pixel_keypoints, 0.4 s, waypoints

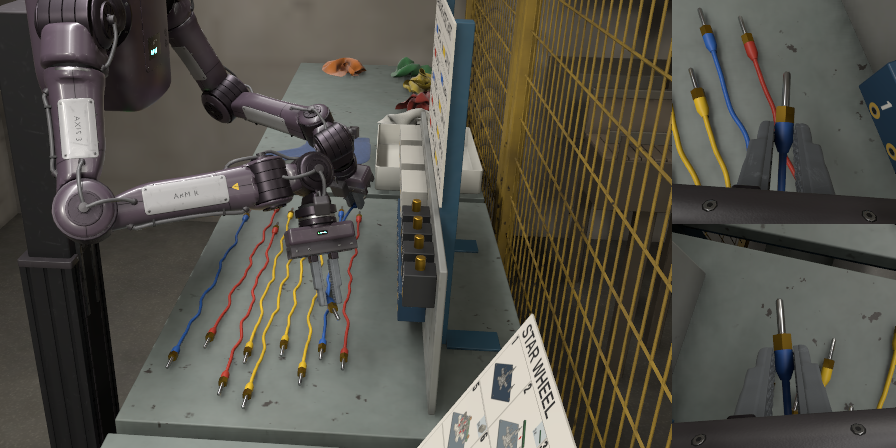R -10 122 1235, 16 98 -8, -96 14 -23, 14. L 44 -50 1710, 24 57 79, 89 20 -42, 14. Base. Camera 771, 2 -91 -42

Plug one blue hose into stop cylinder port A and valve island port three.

R455418570484509583475515582 L483363511508421501503417501 B500500500
